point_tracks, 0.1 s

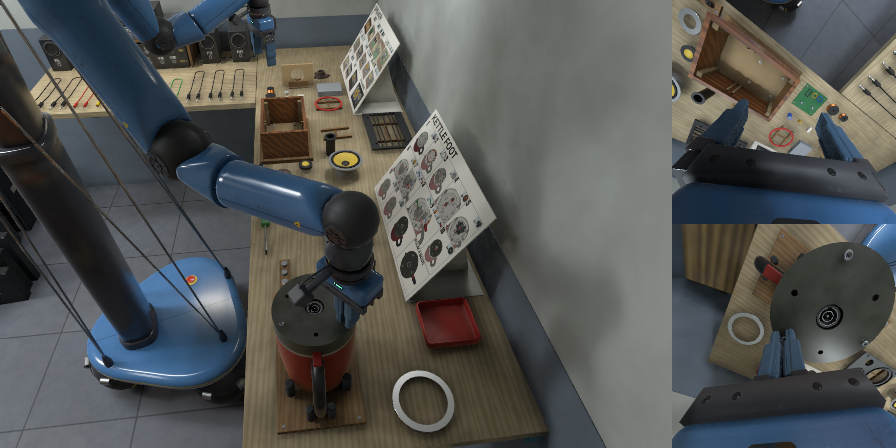R 20 153 704, 1 71 70, -75 -46 47, 7. L -229 -540 1353, 0 71 70, -52 -60 61, 94. Base. Camera 841, 0 -71 -70
0: (348.4, 268.9, 0.620)
1: (353.5, 319.1, 0.698)
2: (341.0, 309.8, 0.711)
10: (258.8, 15.4, 1.269)
11: (256.3, 48.7, 1.388)
12: (271.1, 61.5, 1.319)
base: (0.000, 0.000, 0.000)

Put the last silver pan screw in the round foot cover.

0: (347.9, 269.3, 0.621)
1: (348.8, 319.7, 0.699)
2: (344.6, 310.0, 0.712)
10: (258.9, 15.4, 1.269)
11: (256.4, 48.7, 1.388)
12: (271.2, 61.5, 1.318)
